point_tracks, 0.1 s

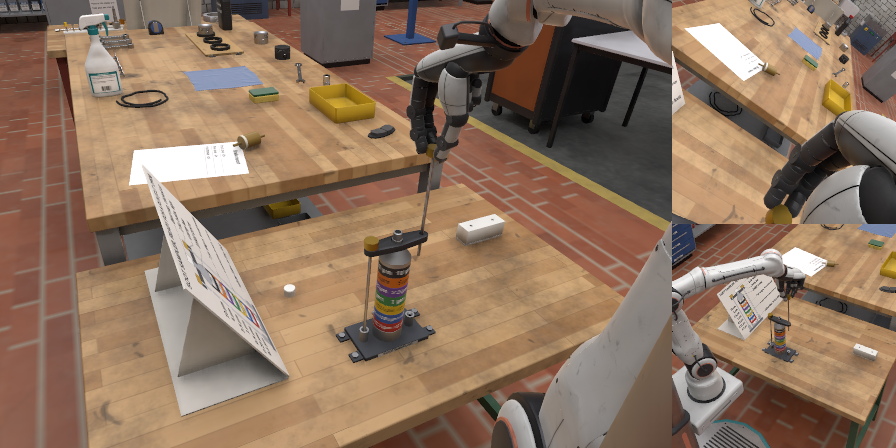R 158 -124 786, -2 82 57, -39 -53 75, 15, tips 21 50 176, 34 84 178, 9 88 177, -15 61 80, -31 60 72. Base. Camera 725, 3 -84 -55
0: (445.5, 69.5, 0.718)
1: (440.1, 149.4, 0.773)
2: (428.4, 140.4, 0.799)
3: (0.021, 0.050, 0.176)
4: (0.034, 0.084, 0.178)
5: (0.009, 0.088, 0.177)
6: (-0.015, 0.061, 0.080)
7: (-0.031, 0.060, 0.072)
base: (0.000, 0.000, 0.000)

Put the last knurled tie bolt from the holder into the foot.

0: (443.7, 79.1, 0.726)
1: (436.1, 155.5, 0.787)
2: (429.3, 150.1, 0.802)
3: (0.023, 0.070, 0.169)
4: (0.032, 0.074, 0.174)
5: (0.008, 0.077, 0.173)
6: (-0.015, 0.061, 0.079)
7: (-0.030, 0.059, 0.072)
